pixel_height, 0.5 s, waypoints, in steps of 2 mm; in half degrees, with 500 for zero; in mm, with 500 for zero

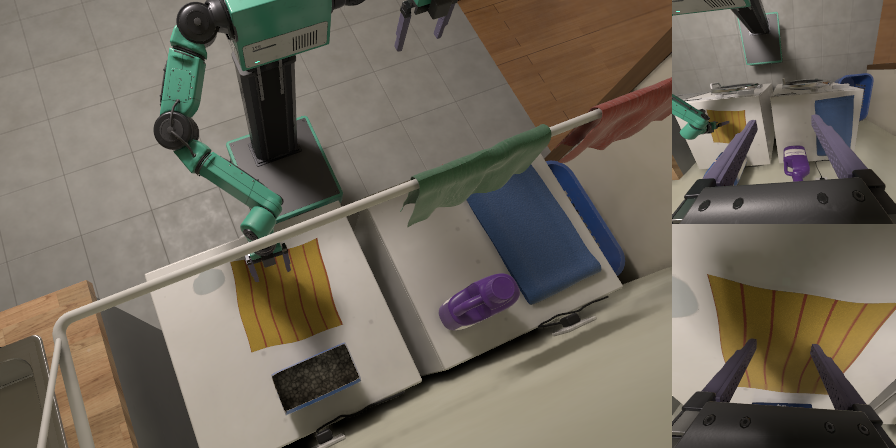R -101 1353 343, 10 96 -26, 94 -1 34, 80. L 216 822 705, 0 100 0, 92 0 40, 80. Camera 2245, 5 94 34, 100 -6 0

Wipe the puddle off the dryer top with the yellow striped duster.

R268280442498500500500 L418037711
